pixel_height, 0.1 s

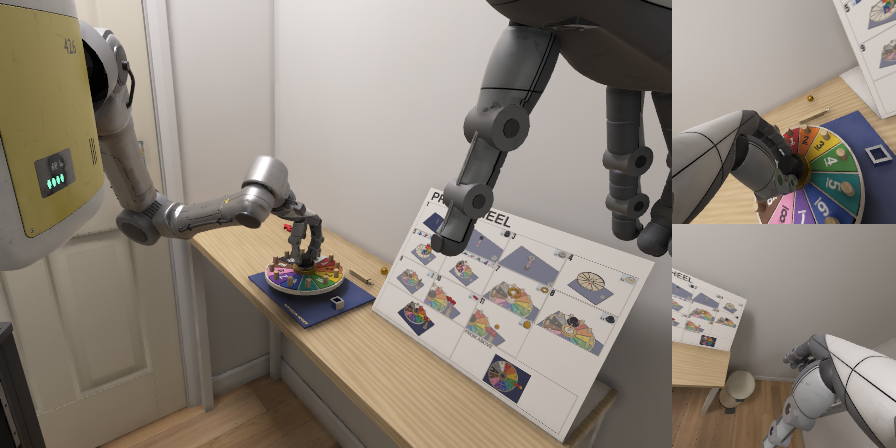R 124 81 213, 0 100 0, 99 0 16, 104, tips 9 -10 133, 25 112 135, 7 113 135, -11 113 131. L -51 436 865, 0 100 -1, -58 -1 -81, 29, tips 15 -29 134, 26 -73 135, 7 -75 136, -11 -43 71. Base. Camera 519, 2 38 93, 100 -5 0

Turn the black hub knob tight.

R548224438 L304255082501496501483t501496500i500502500m500502499r500500499 B500500500
